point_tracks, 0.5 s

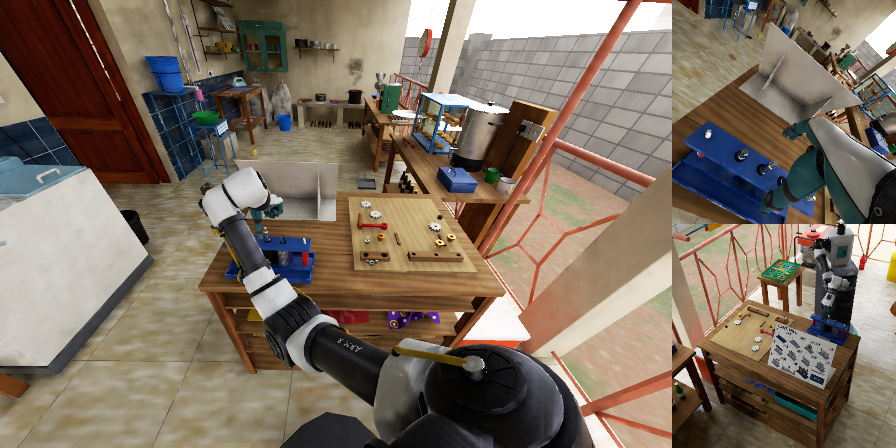R -218 0 691, -7 76 65, 2 -65 76, 96, tips 15 -10 124, 23 101 126, 6 104 125, -10 40 67, -21 39 61. Base. Head -40 36. Camera 1432, 4 -79 -62
0: (258.5, 189.8, 0.613)
1: (259.0, 236.0, 0.647)
2: (269.0, 211.6, 0.735)
3: (0.015, -0.010, 0.124)
4: (0.023, 0.101, 0.126)
5: (0.006, 0.104, 0.125)
6: (-0.010, 0.040, 0.067)
7: (-0.021, 0.039, 0.061)
base: (0.000, 0.000, 0.000)
head: (-0.700, 0.620)

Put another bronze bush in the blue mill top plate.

0: (297.2, 193.8, 0.645)
1: (295.6, 232.6, 0.695)
2: (302.5, 218.5, 0.750)
3: (0.015, 0.014, 0.124)
4: (0.024, 0.080, 0.126)
5: (0.006, 0.078, 0.126)
7: (-0.022, 0.039, 0.059)
